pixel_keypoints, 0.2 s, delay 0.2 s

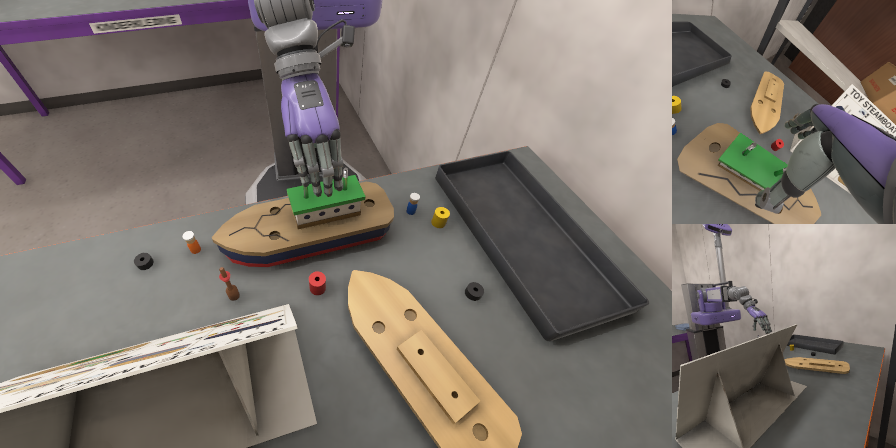R -18 -101 568, 2 61 79, 29 76 -59, 93, tips 15 -9 122, 21 103 119, 4 105 123, -12 103 120, -28 98 100. Base. Camera 574, 1 -62 -79

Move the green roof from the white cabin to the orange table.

R485339552481400535497460553t500509500i500492502m500489500r500491499l500496503 B500500500
